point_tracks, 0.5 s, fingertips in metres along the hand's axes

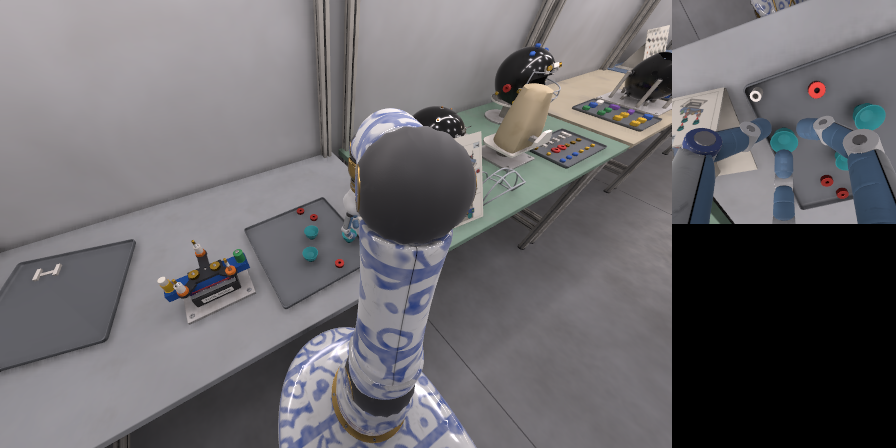R 62 17 695, -1 69 73, -96 -22 20, 27, tips 0 -22 147, 19 11 147, -19 11 146. Base. Head -30 47. Camera 657, 0 -68 -73
0: (360.8, 196.4, 0.607)
1: (365.6, 231.2, 0.690)
2: (349.1, 227.4, 0.699)
3 thumb: (0.000, -0.022, 0.147)
4 index: (0.019, 0.011, 0.147)
5 middle: (-0.019, 0.011, 0.146)
base: (0.000, 0.000, 0.000)
head: (-0.524, 0.819)

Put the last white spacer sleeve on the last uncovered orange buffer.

0: (375.0, 216.0, 0.660)
1: (377.5, 247.2, 0.740)
2: (363.0, 241.1, 0.755)
3 thumb: (0.000, -0.021, 0.146)
4 index: (0.018, 0.011, 0.146)
5 middle: (-0.018, 0.011, 0.147)
